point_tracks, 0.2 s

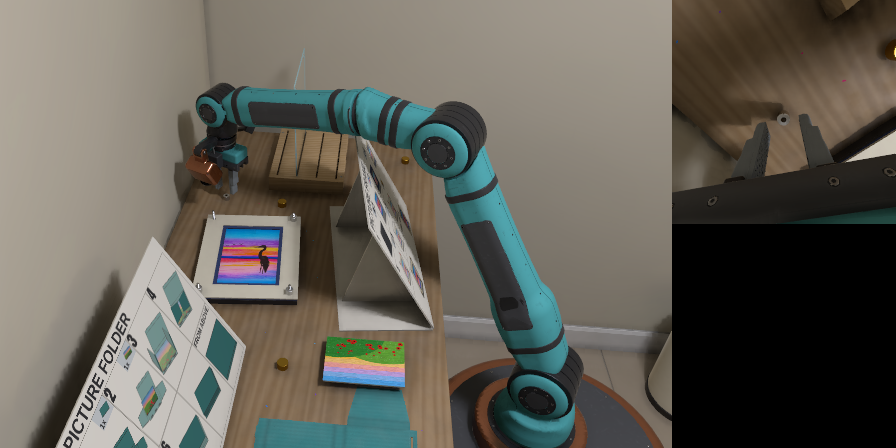R -272 -94 1668, -3 78 62, 88 32 -35, 34. Base. Camera 1001, 4 -79 -61
0: (221.7, 143.5, 1.593)
1: (216.1, 181.7, 1.677)
2: (234.1, 188.2, 1.658)
base: (0.000, 0.000, 0.000)

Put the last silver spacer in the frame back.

0: (221.8, 152.7, 1.609)
1: (216.3, 190.2, 1.693)
2: (234.1, 196.7, 1.674)
